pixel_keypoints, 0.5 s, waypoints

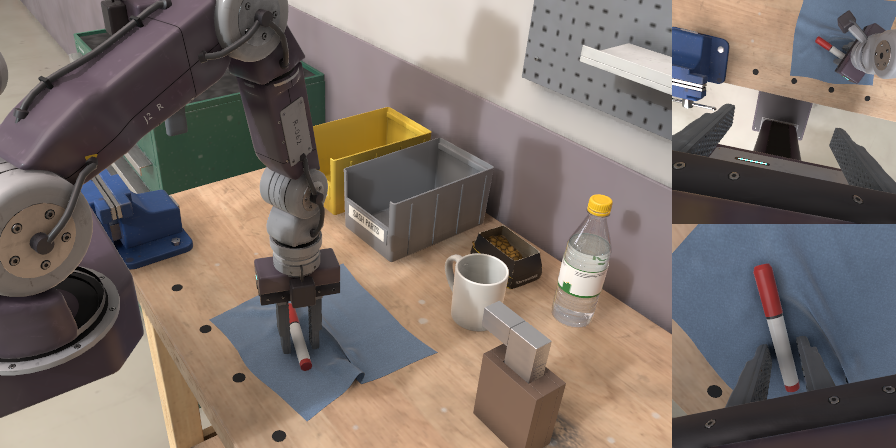R -53 172 986, 0 84 55, 97 -13 21, 31. L -226 -149 848, 0 84 55, 53 47 -71, 110. Camera 1582, 0 -84 -55

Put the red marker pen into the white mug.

R461577501448676501479668500 L309183500
